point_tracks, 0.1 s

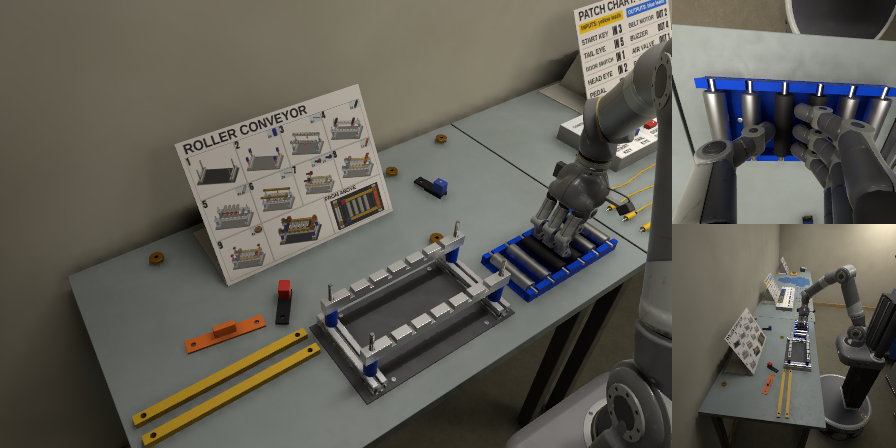R 474 26 1131, -3 75 66, -84 34 -43, 23, tips 0 -24 175, 30 22 178, 0 22 178, -30 22 177. Base. Camera 1635, -1 -74 -67
0: (579.7, 190.1, 1.052)
1: (567.8, 232.0, 1.140)
2: (554.3, 239.1, 1.122)
3: (0.000, -0.024, 0.175)
4: (0.030, 0.022, 0.178)
5: (0.000, 0.022, 0.178)
6: (-0.030, 0.022, 0.177)
base: (0.000, 0.000, 0.000)

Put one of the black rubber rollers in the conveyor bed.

0: (579.7, 190.1, 1.052)
1: (568.2, 231.7, 1.141)
2: (553.8, 239.4, 1.121)
3: (0.000, -0.025, 0.176)
4: (0.030, 0.023, 0.178)
5: (0.000, 0.024, 0.178)
6: (-0.030, 0.023, 0.178)
